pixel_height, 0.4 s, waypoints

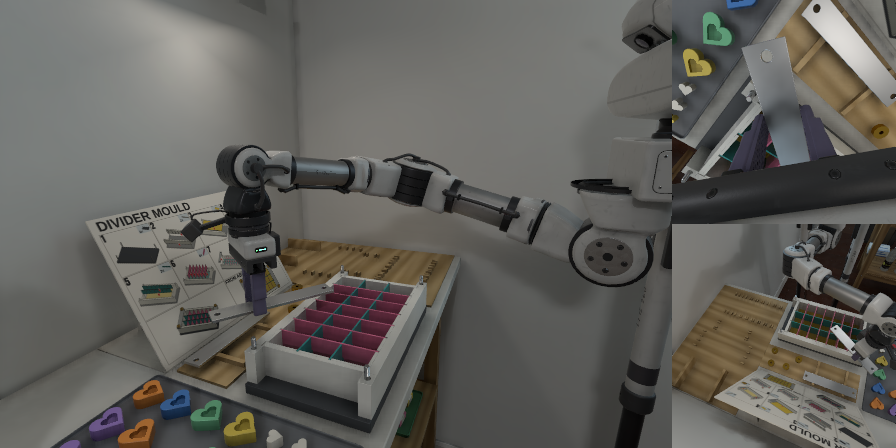R -141 268 561, 0 100 0, -48 0 87, 35. Base. Camera 397, -1 24 97, 100 3 0

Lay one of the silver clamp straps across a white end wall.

R270311129499556500465
